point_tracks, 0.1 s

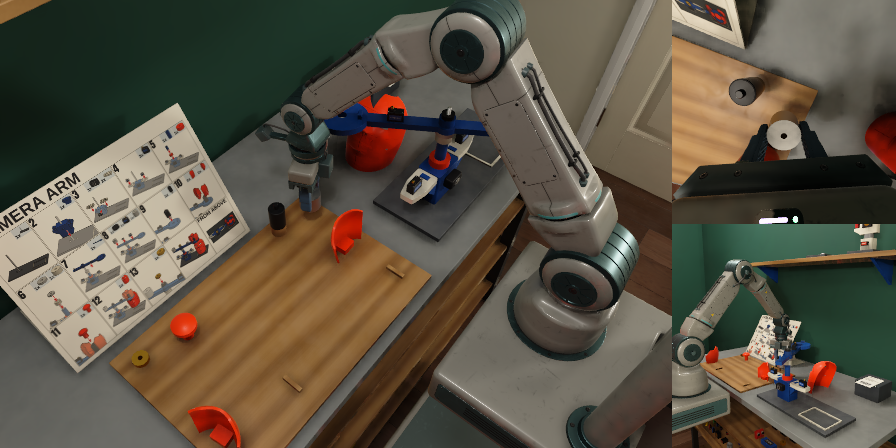R -53 -57 1146, 0 63 78, 25 -75 61, 43. Base. Camera 946, 0 -63 -78
0: (306.8, 151.9, 1.053)
1: (304.6, 206.4, 1.127)
2: (313.3, 183.8, 1.166)
base: (0.000, 0.000, 0.000)

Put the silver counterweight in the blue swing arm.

0: (308.2, 147.7, 1.044)
1: (306.5, 201.0, 1.122)
2: (313.9, 181.9, 1.154)
